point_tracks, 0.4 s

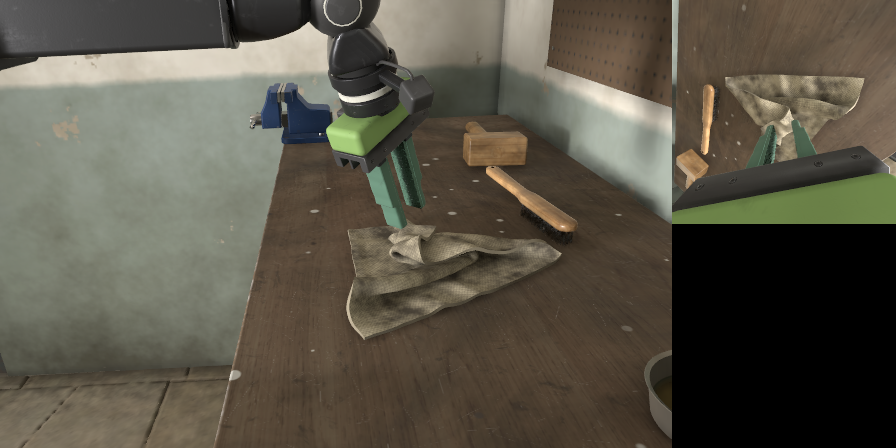R 82 -20 659, 30 74 60, -64 63 -45, 28. Camera 1227, -4 -92 -39
0: (377.9, 120.7, 0.587)
1: (415.1, 193.9, 0.670)
2: (391.9, 218.4, 0.648)

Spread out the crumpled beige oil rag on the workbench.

0: (361.6, 112.6, 0.661)
1: (378.6, 185.9, 0.750)
2: (375.4, 210.3, 0.699)
